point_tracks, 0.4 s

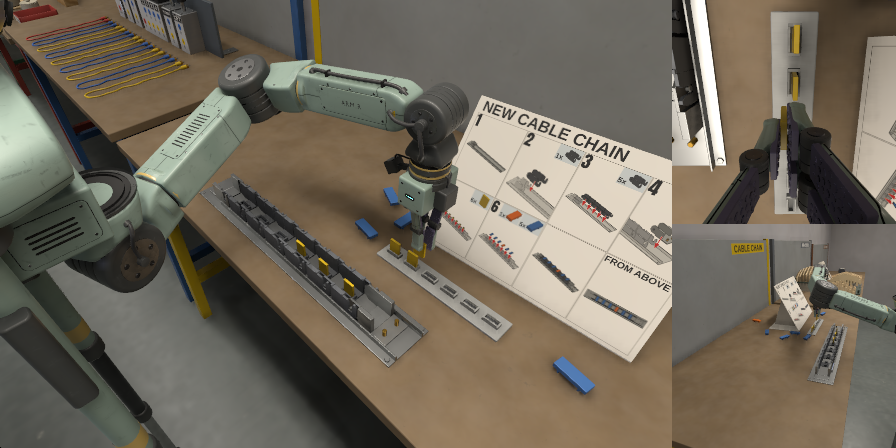R 150 27 765, 5 73 68, 75 -47 46, 4. Base. Camera 643, -4 -74 -67
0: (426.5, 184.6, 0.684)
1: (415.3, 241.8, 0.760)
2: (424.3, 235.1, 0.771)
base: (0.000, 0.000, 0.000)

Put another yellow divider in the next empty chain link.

0: (369.1, 170.1, 0.711)
1: (364.3, 226.3, 0.787)
2: (372.1, 221.1, 0.796)
